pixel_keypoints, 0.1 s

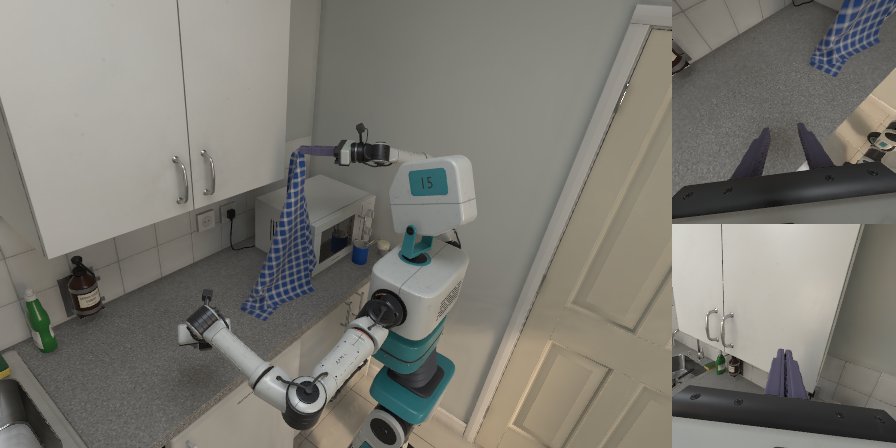R -109 -250 1325, -98 -8 17, 19 -45 87, 2. L -378 344 1147, -25 44 86, 95 -6 31, 50. Camera 1031, 10 -88 -47

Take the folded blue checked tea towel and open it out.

R504391507468392506471388512 L369662500383671500358677500
